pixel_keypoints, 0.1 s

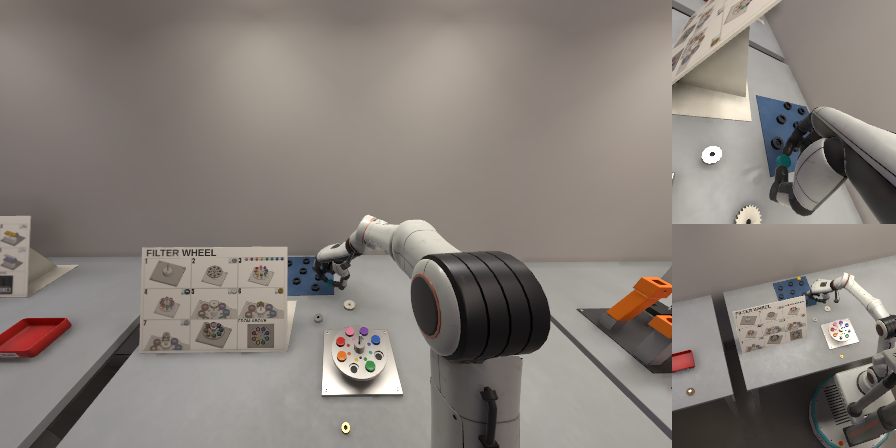R -20 220 818, -1 88 48, -81 -29 51, 9, tips 25 45 154, 25 87 156, 9 64 89, -14 60 80, -31 59 73. Base. Camera 629, 0 -88 -47

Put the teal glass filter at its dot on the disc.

R501558438503601443499597437t500503499i500497499m500500500r500500500l501500501 B500500500
